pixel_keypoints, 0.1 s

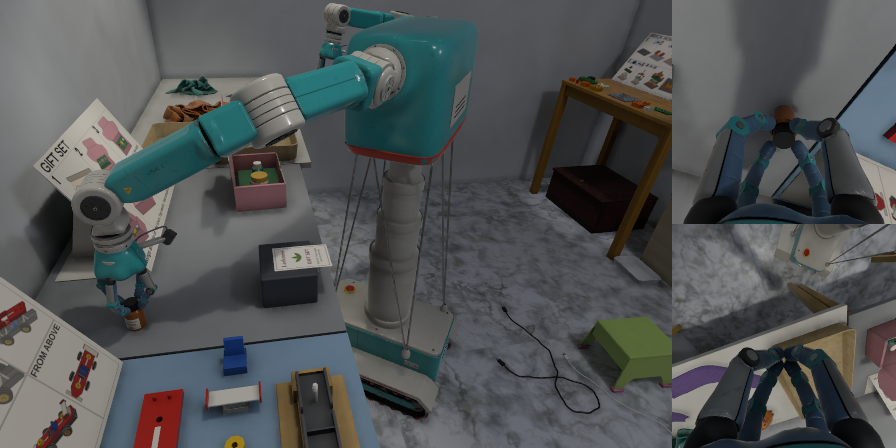R -35 -507 1525, -18 89 41, -77 13 -62, 5, tips 0 -9 123, 9 0 123, 0 9 123, -9 0 124. L -370 139 778, -3 85 53, 99 9 -8, 26, tips 0 18 123, 22 0 123, 0 -22 123, -21 0 123. Base. Camera 1365, 3 -84 -54

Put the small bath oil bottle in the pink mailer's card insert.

R495232500491286498487285502t500500500i500500500m500500500r500500500 L280532500306615501286612500t500495500i496500500m500504500r504500500 B500500500
